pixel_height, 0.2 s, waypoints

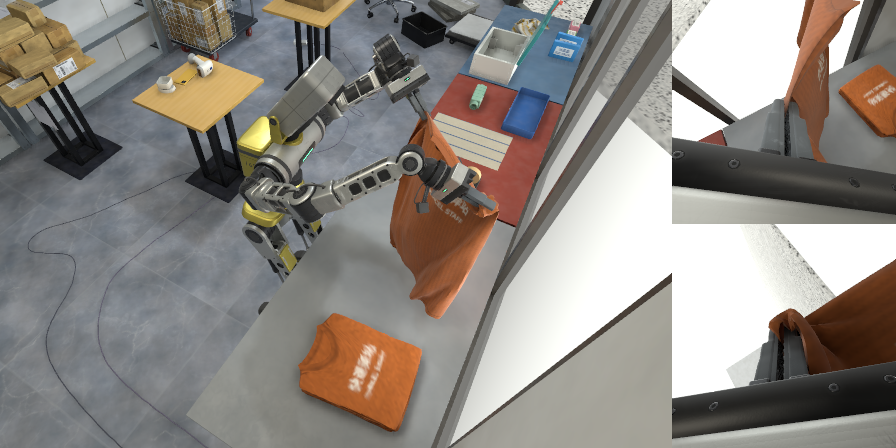R 358 731 611, 87 32 -38, -19 92 36, 3. L 255 733 942, 53 58 -61, -85 33 -42, 2. Base. Camera 1391, 1 80 60, 100 -1 0

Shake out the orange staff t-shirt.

R476197684500500498502 L413107678500500498498 B500500500
